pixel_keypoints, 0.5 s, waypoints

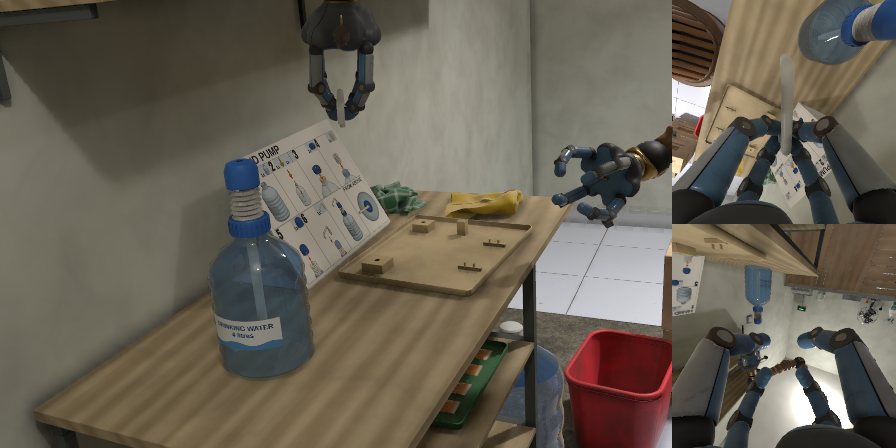R 462 -68 1454, -77 25 -58, 45 -44 -78, 60, tips 0 -40 179, 40 0 179, 0 39 179, -40 0 179. L 10 -198 1283, 2 91 41, -70 30 -65, 11, tips 0 16 178, 16 0 178, 1 -15 178, -15 0 178. Camera 615, -10 -94 -32

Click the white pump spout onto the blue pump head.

R769427500722459498748432501t500500500i500501500m500500500r500500500 L418236394418354404430350397t502476484i466502475m500533476r533502475
